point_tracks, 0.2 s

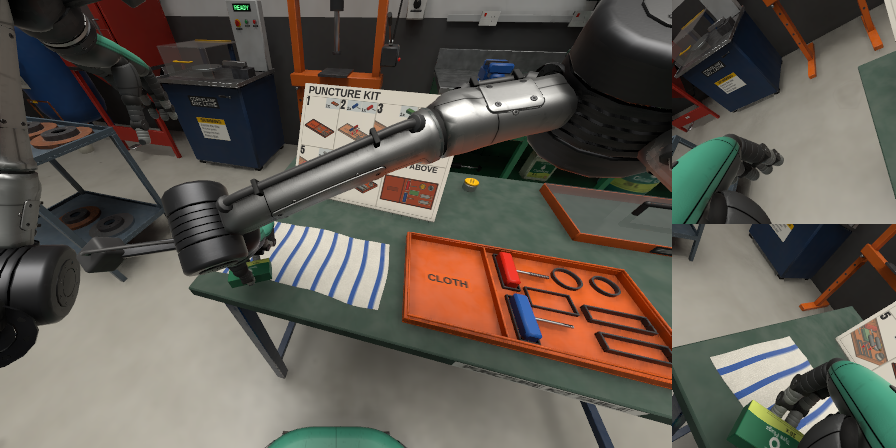R -151 77 396, 0 72 69, -26 -67 70, 28, tips 16 24 124, 24 67 126, 6 67 125, -10 43 55, -22 42 51. L -323 -181 406, 0 72 69, 17 68 -71, 96, tips 15 12 123, 21 -106 124, 4 -106 125, -13 -107 122, -28 -104 102. Base. Head 0 34. Camera 1263, 0 -72 -69
0: (226.9, 216.0, 0.312)
1: (249.6, 277.9, 0.379)
2: (249.8, 255.9, 0.412)
3: (0.016, 0.024, 0.124)
4: (0.024, 0.067, 0.126)
5: (0.006, 0.067, 0.125)
6: (-0.010, 0.043, 0.055)
7: (-0.022, 0.042, 0.051)
10: (110.3, 37.0, 0.323)
11: (142.5, 135.9, 0.365)
12: (167.9, 112.3, 0.447)
13: (0.015, 0.012, 0.123)
14: (0.021, -0.106, 0.124)
15: (0.004, -0.106, 0.125)
16: (-0.013, -0.107, 0.122)
17: (-0.028, -0.104, 0.102)
base: (0.000, 0.000, 0.000)
head: (0.001, 0.600)

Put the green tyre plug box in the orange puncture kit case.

0: (226.7, 216.0, 0.312)
1: (249.5, 274.3, 0.384)
2: (249.7, 259.1, 0.407)
3: (0.019, 0.054, 0.114)
4: (0.022, 0.049, 0.121)
5: (0.005, 0.055, 0.120)
6: (-0.010, 0.044, 0.055)
7: (-0.021, 0.041, 0.051)
10: (109.9, 37.1, 0.323)
11: (142.2, 136.0, 0.365)
12: (167.7, 112.4, 0.447)
base: (0.001, -0.007, -0.009)
head: (0.001, 0.598)
